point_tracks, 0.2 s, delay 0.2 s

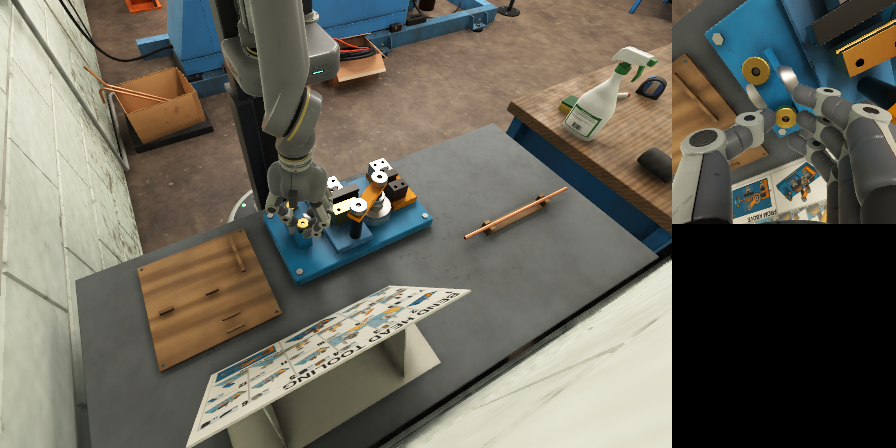R -75 -9 750, -2 59 81, 100 7 -2, 21, tips 0 -21 174, 30 17 176, 0 24 178, -30 16 176. Base. Camera 729, 2 -59 -81
0: (297.1, 181.3, 0.653)
1: (291.3, 218.2, 0.750)
2: (310.1, 219.6, 0.749)
3: (0.000, -0.021, 0.174)
4: (0.030, 0.017, 0.176)
5: (0.000, 0.024, 0.178)
6: (-0.030, 0.016, 0.176)
base: (0.000, 0.000, 0.000)

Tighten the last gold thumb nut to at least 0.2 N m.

0: (297.7, 182.1, 0.651)
1: (297.3, 215.9, 0.754)
2: (305.5, 222.9, 0.743)
3: (0.000, -0.009, 0.171)
4: (0.030, 0.015, 0.176)
5: (0.000, 0.012, 0.175)
6: (-0.030, 0.014, 0.176)
base: (0.000, 0.000, 0.001)
